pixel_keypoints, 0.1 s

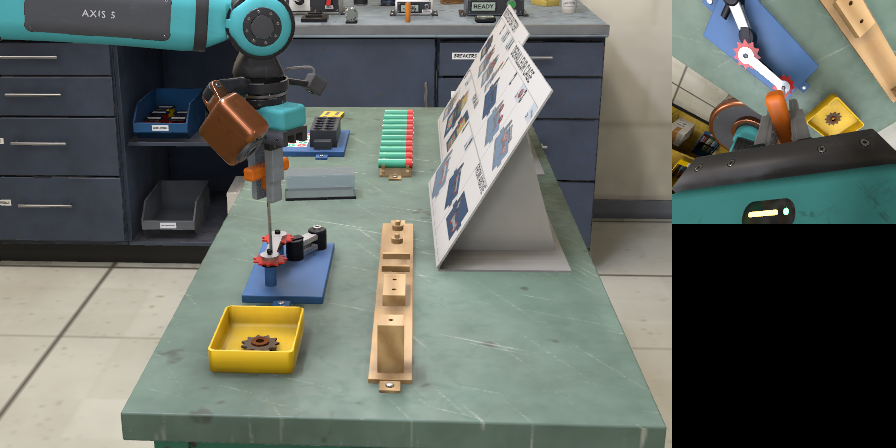R -92 -44 1378, 2 94 33, 77 19 -61, 16. Camera 556, -1 -94 -33

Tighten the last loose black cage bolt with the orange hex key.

R427319501426449497436453504
